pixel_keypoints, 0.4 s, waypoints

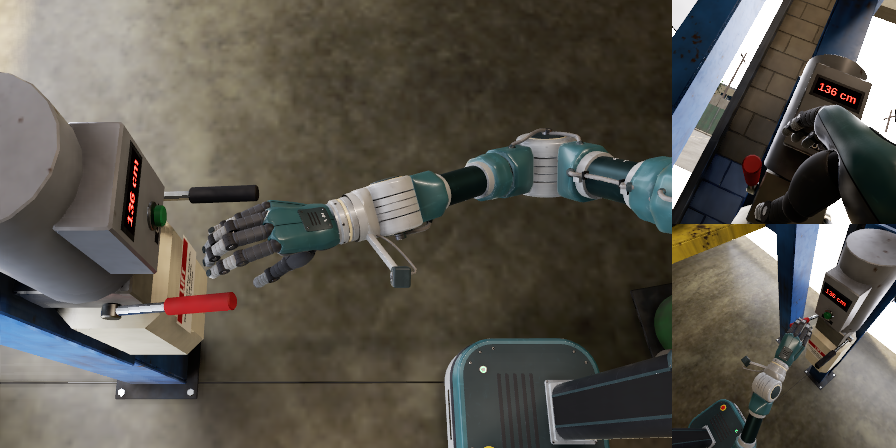R -124 64 840, -80 52 30, -48 -24 -84, 83, tips 15 -2 124, 21 97 125, 4 97 125, -12 95 121, -28 97 106. Camera 2050, 0 -32 -95

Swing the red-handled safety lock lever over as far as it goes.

R454538511407621501363602520t500509500i500492500m500491500r500493500l500494502
